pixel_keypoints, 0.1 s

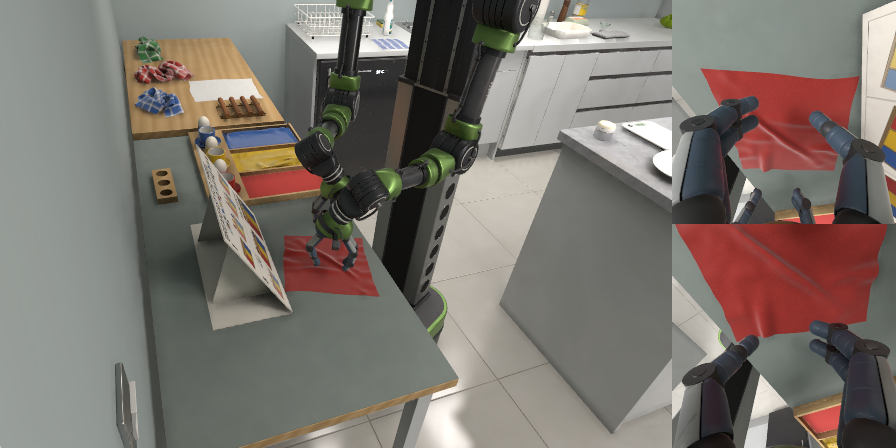R -8 -6 1355, -9 80 60, -100 -9 -3, 55, tips 0 -37 145, 12 36 146, -12 36 146. L -11 96 1216, -6 80 60, -100 -7 -1, 56, tips 0 37 146, 12 -35 147, -12 -36 146. Base. Camera 1685, 8 -80 -60

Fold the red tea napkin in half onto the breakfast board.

R500442500510498500481493500t500500500i500500500m500500500 L497500500480553500509557500t500500500i500500500m500500500 B504463542
